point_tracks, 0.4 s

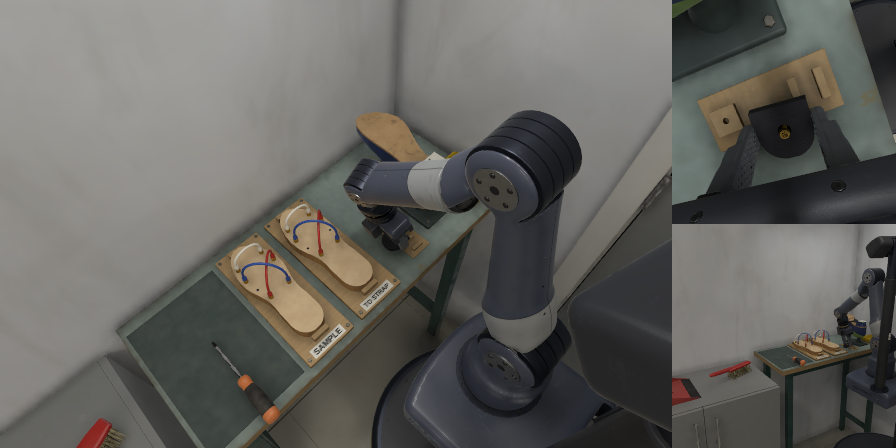R 126 26 1004, 31 44 84, 61 59 -53, 49. Base. Camera 884, -7 -55 -83
0: (380.6, 209.2, 0.903)
1: (382.7, 225.3, 1.022)
2: (404.1, 244.6, 0.986)
base: (0.000, 0.000, 0.000)

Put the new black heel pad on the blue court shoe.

0: (379.5, 206.1, 0.896)
1: (383.3, 224.2, 1.012)
2: (401.7, 240.7, 0.981)
